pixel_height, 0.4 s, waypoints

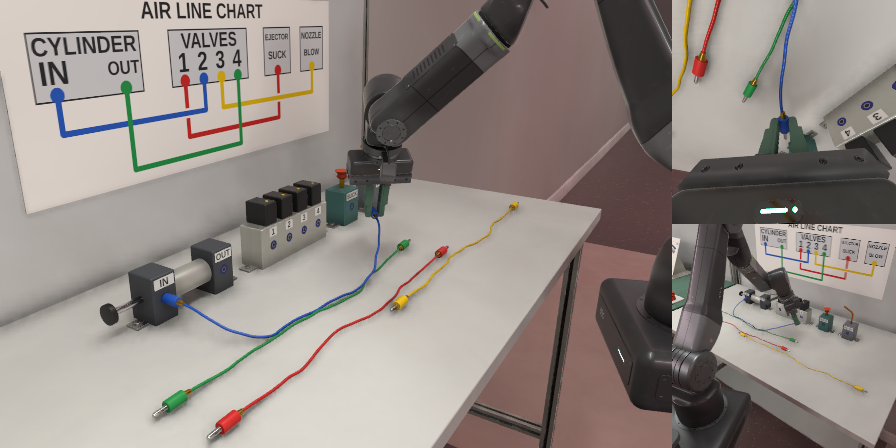R 73 345 1055, -5 94 34, -99 0 -15, 14. Camera 419, 0 33 94, 100 0 0

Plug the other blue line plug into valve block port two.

R350216073500459500487
